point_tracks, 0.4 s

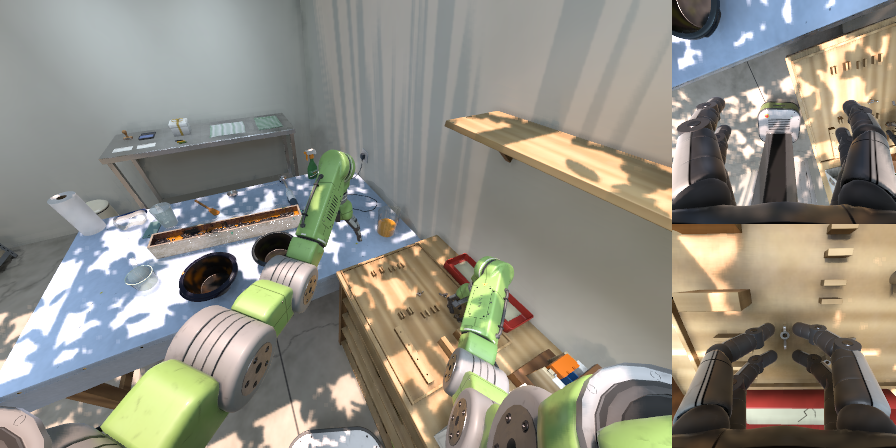R 449 322 811, 0 73 68, -41 -62 67, 18, tips 18 -17 146, 18 17 146, -18 17 146, -18 -16 147. L 3 37 748, 0 73 68, 100 -4 4, 126, tips 18 74 147, 18 -74 147, -18 -74 147, -18 74 147. Base. Camera 833, 0 -73 -69
0: (473.0, 295.0, 0.729)
1: (463.1, 316.8, 0.799)
2: (454.9, 307.4, 0.824)
3: (0.018, -0.017, 0.146)
4: (0.018, 0.017, 0.146)
5: (-0.018, 0.017, 0.146)
6: (-0.018, -0.016, 0.147)
10: (335.9, 206.2, 0.666)
11: (357.5, 233.3, 0.751)
12: (313.9, 235.1, 0.745)
13: (0.018, 0.074, 0.147)
14: (0.018, -0.074, 0.147)
15: (-0.018, -0.074, 0.147)
16: (-0.018, 0.074, 0.147)
base: (0.000, 0.000, 0.000)

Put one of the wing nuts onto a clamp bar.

0: (471.2, 296.8, 0.738)
1: (459.6, 315.9, 0.814)
2: (455.4, 311.0, 0.827)
3: (0.018, -0.005, 0.142)
4: (0.018, 0.000, 0.140)
5: (-0.018, 0.002, 0.140)
6: (-0.018, 0.000, 0.140)
